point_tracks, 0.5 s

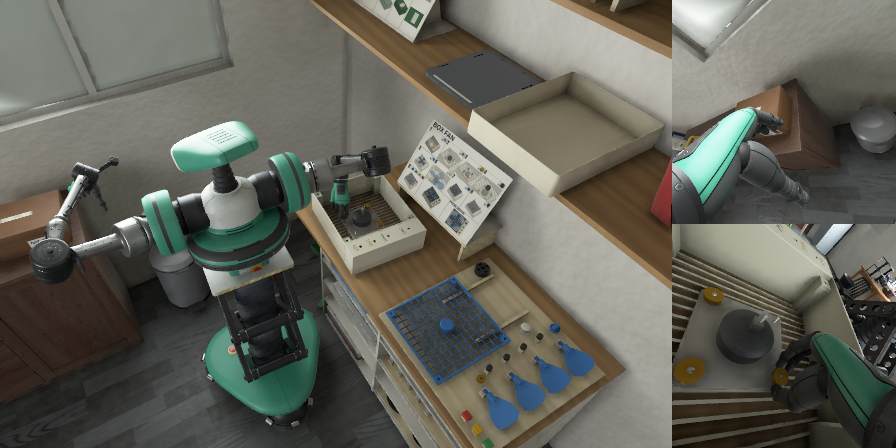R 34 -48 2005, -1 67 74, 0 74 -67, 22, tips 15 29 124, 24 66 125, 6 66 124, -10 40 65, -21 39 59. L -844 -83 1661, 0 67 74, 78 47 -42, 96, tips 15 12 123, 21 -106 124, 4 -106 125, -13 -107 122, -28 -104 102. Base. Camera 2271, -1 -67 -74
0: (343.6, 191.2, 1.916)
1: (342.8, 207.9, 2.020)
2: (343.0, 215.2, 1.991)
3: (0.015, 0.029, 0.124)
4: (0.024, 0.066, 0.125)
5: (0.006, 0.066, 0.124)
6: (-0.010, 0.040, 0.065)
7: (-0.021, 0.039, 0.059)
10: (80.6, 173.8, 1.572)
11: (103.7, 206.8, 1.637)
12: (85.2, 192.0, 1.686)
13: (0.015, 0.012, 0.123)
14: (0.021, -0.106, 0.124)
15: (0.004, -0.106, 0.125)
16: (-0.013, -0.107, 0.122)
17: (-0.028, -0.104, 0.102)
base: (0.000, 0.000, 0.000)

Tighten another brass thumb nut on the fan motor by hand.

0: (343.6, 191.4, 1.916)
1: (344.0, 210.3, 2.011)
2: (342.2, 213.5, 1.999)
3: (0.017, 0.047, 0.119)
4: (0.023, 0.055, 0.123)
5: (0.006, 0.055, 0.122)
6: (-0.010, 0.040, 0.063)
7: (-0.021, 0.039, 0.057)
10: (80.6, 173.9, 1.571)
11: (103.8, 206.9, 1.636)
12: (85.2, 192.1, 1.685)
